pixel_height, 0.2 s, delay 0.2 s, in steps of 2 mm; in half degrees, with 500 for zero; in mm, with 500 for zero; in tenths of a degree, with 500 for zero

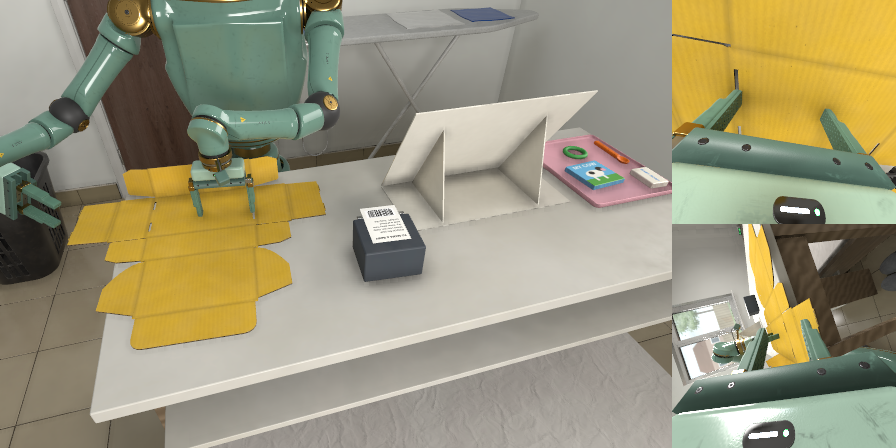R -609 555 747, 88 39 -28, -40 92 3, 46. L -262 605 829, 0 100 0, -99 0 -13, 110. Base. Camera 1400, 0 62 79, 100 1 0

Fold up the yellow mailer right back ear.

R064221429494485525500 L226210394500500500501 B500500500
